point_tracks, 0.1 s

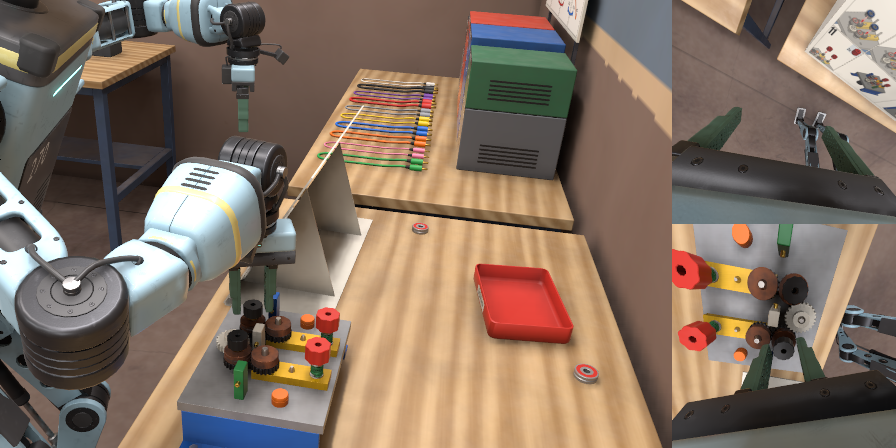R -118 112 929, -6 89 45, -97 5 -23, 34. L -203 -234 1440, -6 89 45, 12 45 -89, 110. Base. Camera 654, 6 -89 -45
0: (251.6, 226.8, 0.875)
1: (270.6, 300.5, 0.936)
2: (232.3, 303.5, 0.923)
10: (242.2, 61.9, 1.387)
11: (242.4, 126.0, 1.383)
12: (242.8, 107.9, 1.498)
base: (0.000, 0.000, 0.000)

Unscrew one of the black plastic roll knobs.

0: (251.6, 226.9, 0.876)
1: (258.7, 301.5, 0.932)
2: (244.4, 302.6, 0.927)
10: (242.2, 61.9, 1.387)
11: (242.4, 126.1, 1.383)
12: (242.8, 108.0, 1.498)
